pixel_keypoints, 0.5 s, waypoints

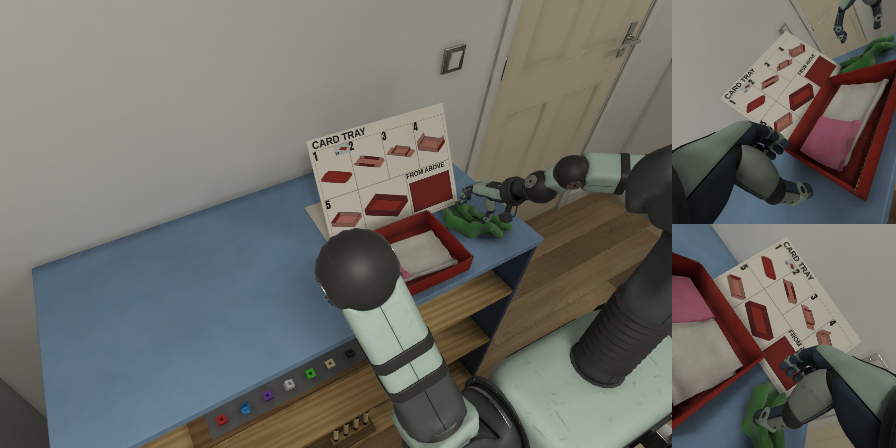R 346 -34 1123, -12 60 79, -60 -68 42, 59, tips 13 4 105, 18 75 105, 3 75 105, -11 76 102. L 50 97 974, 13 56 82, 7 82 -57, 52, tips 12 -6 104, 18 -72 105, 3 -72 106, -11 -72 102. Base. Camera 911, 0 -71 -71

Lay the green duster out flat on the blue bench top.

R668408555664476541643444553t500499500i500502500m500502500r500502500 L517521500523588498520541502t500500500i500500500m500500500r500500500 B500500500
